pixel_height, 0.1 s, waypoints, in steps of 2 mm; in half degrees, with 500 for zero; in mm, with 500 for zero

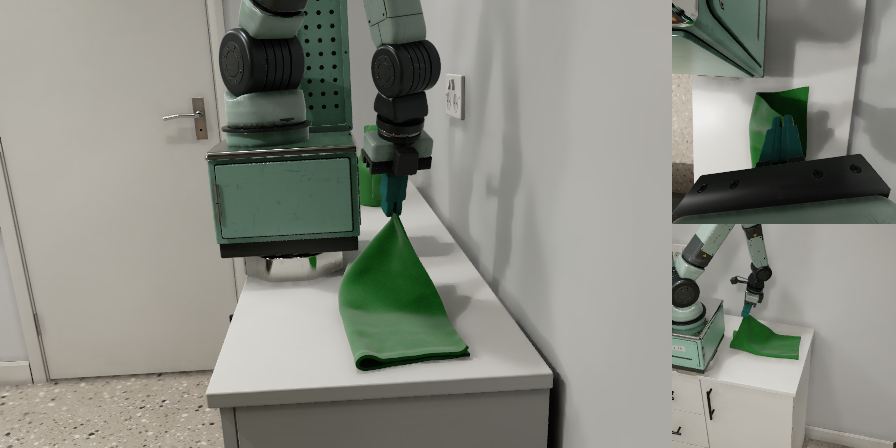R 76 225 905, -9 95 30, 97 1 26, 3. Camera 1174, -1 27 96, 100 5 0

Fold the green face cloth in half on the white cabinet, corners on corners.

R396207471500501499499
